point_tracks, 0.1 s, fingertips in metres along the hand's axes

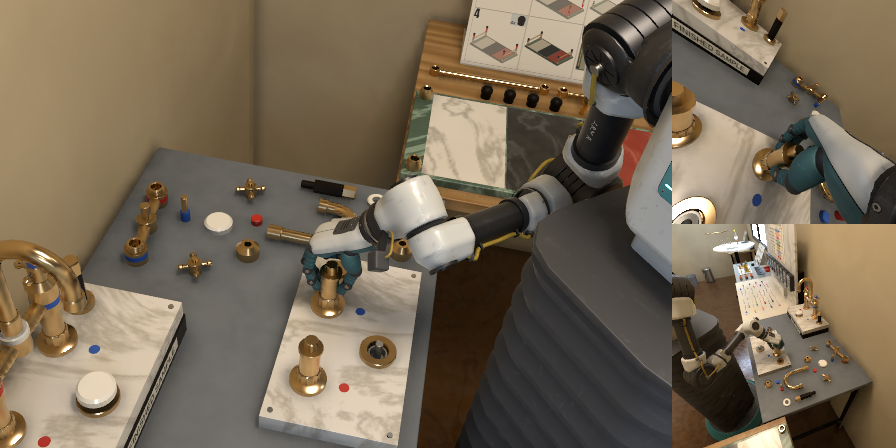R -10 94 1146, -8 72 69, -94 -29 19, 22, tips 17 27 124, 24 64 125, 6 63 125, -10 43 56, -22 42 51. Base. Camera 938, 8 -72 -69
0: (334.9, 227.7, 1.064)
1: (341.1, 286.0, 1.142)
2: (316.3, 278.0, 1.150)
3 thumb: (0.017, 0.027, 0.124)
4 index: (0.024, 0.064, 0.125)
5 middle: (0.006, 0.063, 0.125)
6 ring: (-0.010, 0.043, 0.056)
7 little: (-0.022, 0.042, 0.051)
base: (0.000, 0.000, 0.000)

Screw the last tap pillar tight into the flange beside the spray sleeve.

0: (334.9, 227.6, 1.065)
1: (336.6, 284.6, 1.144)
2: (320.8, 279.3, 1.149)
3 thumb: (0.017, 0.053, 0.115)
4 index: (0.022, 0.050, 0.120)
5 middle: (0.005, 0.050, 0.119)
6 ring: (-0.011, 0.043, 0.056)
7 little: (-0.021, 0.041, 0.051)
